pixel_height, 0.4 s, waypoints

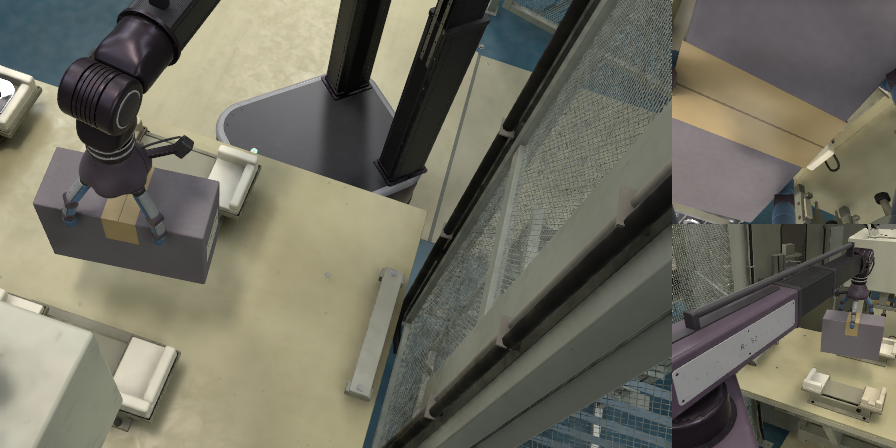R -174 924 514, -1 100 -1, -16 -1 -99, 128, tips 0 -74 147, 59 35 149, -64 37 148. Camera 1190, 12 87 48, 99 -14 0

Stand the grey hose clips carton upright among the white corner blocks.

R099199267501515500485t500517502i495484501m499492501
